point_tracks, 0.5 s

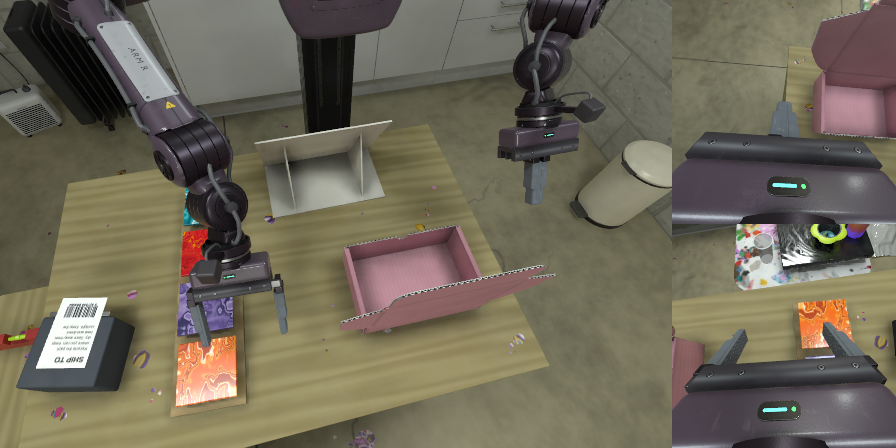R -144 169 553, 11 95 30, -98 14 -10, 110. L 341 -47 601, 14 93 35, -98 19 -12, 0. Base. Camera 668, 1 -50 -86
0: (228.9, 260.4, 0.517)
1: (284.9, 322.7, 0.560)
2: (202.0, 336.9, 0.547)
10: (537.4, 124.1, 0.559)
11: (527.5, 196.7, 0.600)
12: (538.1, 194.6, 0.602)
base: (0.000, 0.000, 0.000)

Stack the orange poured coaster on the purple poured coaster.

0: (177.1, 287.1, 0.509)
1: (236.9, 351.4, 0.544)
2: (150.4, 366.0, 0.532)
10: (536.6, 124.9, 0.560)
11: (526.7, 197.4, 0.600)
12: (537.3, 195.3, 0.603)
